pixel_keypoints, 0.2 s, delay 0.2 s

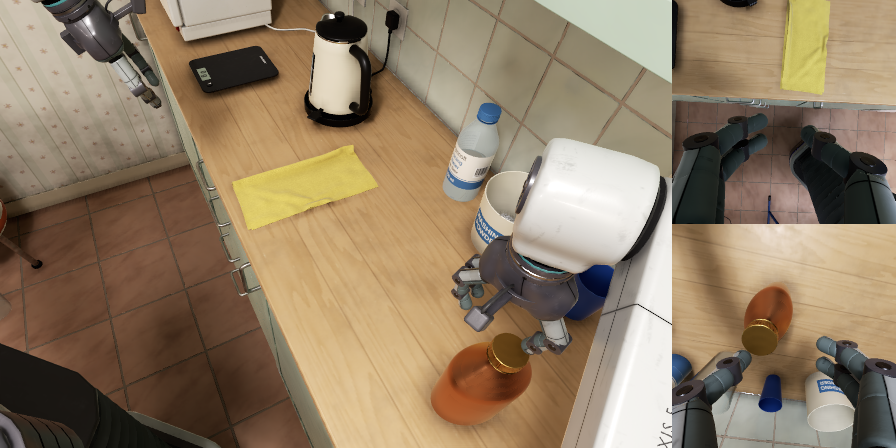R 196 112 504, 8 55 83, -66 -60 46, 66, tips 0 -42 146, 12 40 147, -12 41 147. L -305 -219 690, 27 46 85, 46 71 -53, 33, tips 0 26 146, 12 -24 146, -12 -24 146. Camera 700, 3 -61 -79

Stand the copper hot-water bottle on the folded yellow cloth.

R714603464713713467647629474t500500500i500500500m500500500 L258205500317313498310285502t500500500i500499500m500500500
